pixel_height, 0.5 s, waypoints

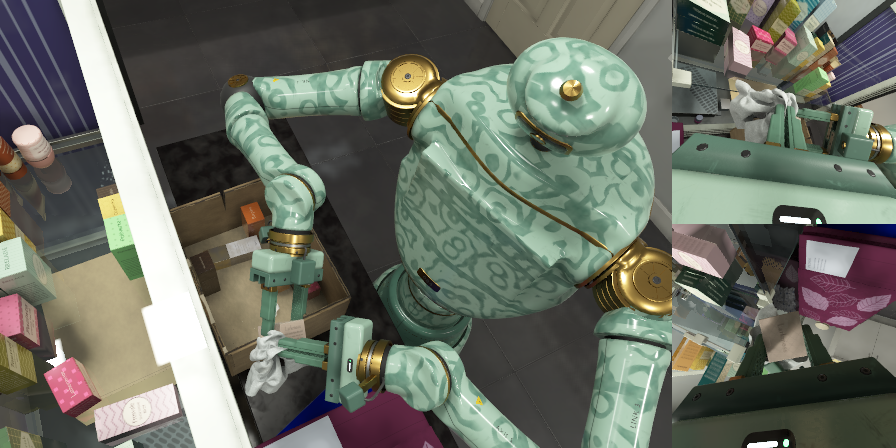R 0 747 240, -4 59 -81, 75 55 37, 48. L 10 710 196, -89 39 25, 1 -52 86, 3. Base. Camera 1171, 10 86 50, 99 -11 0

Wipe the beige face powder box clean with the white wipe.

R281325427498501501490 L287346457500501499503
